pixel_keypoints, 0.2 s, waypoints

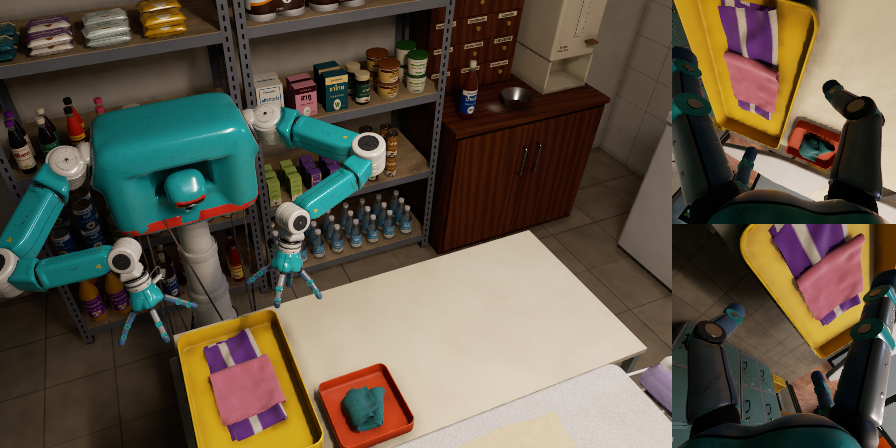R -441 260 1405, 27 87 41, 47 26 -85, 107, tips 0 -61 124, 96 0 108, 0 59 124, -96 0 108. L -140 183 1484, -14 93 34, 16 -32 93, 105, tips 0 60 124, 96 0 109, 0 -59 124, -96 0 108. Base. Camera 1307, -2 -76 -64

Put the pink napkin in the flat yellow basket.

R289574518308619520315647505t500488499i499500501m500514499r500500499 L455515524452563525443591511t500513500i500500500m500486499r500500500 B499500500
